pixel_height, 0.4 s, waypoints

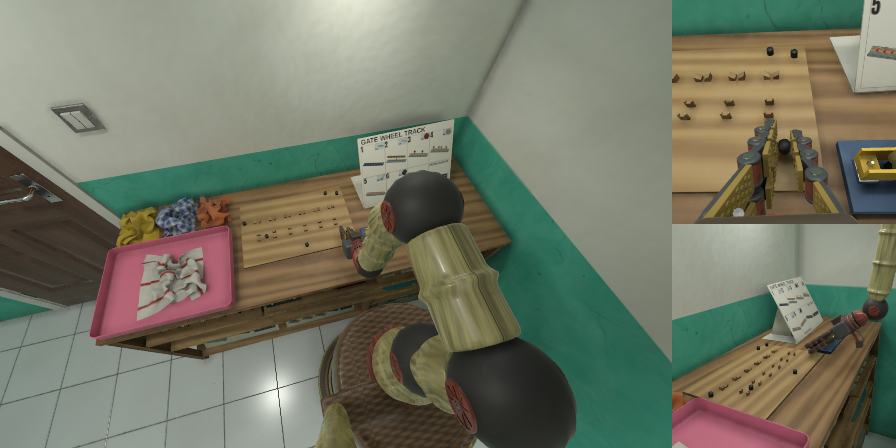R 41 879 501, -22 62 76, 96 1 27, 14. Base. Camera 931, 0 85 52, 100 0 0

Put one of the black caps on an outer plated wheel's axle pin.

R347223101481502494496
